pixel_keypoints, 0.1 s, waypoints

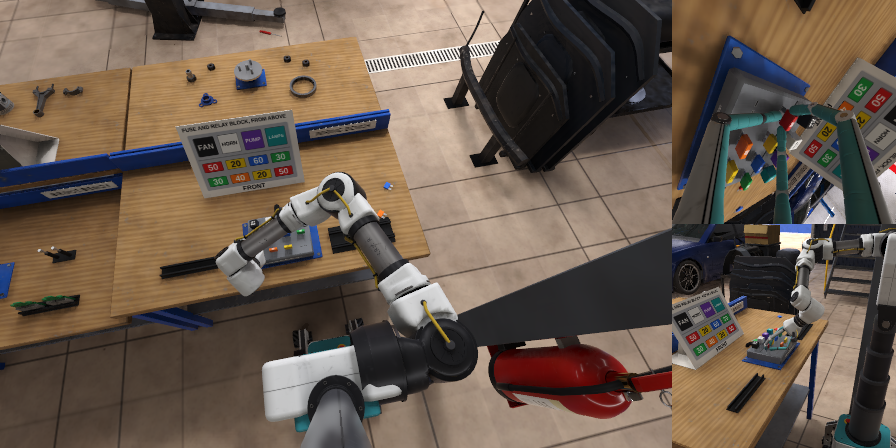R -288 64 1139, -14 -30 94, -14 -94 -32, 20, tips 0 -11 196, 19 6 198, -18 6 198. Base. Camera 1138, 0 -41 -91

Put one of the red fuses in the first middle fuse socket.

R417544505422529502421521507t500500500i486496496m514496496 B500500500
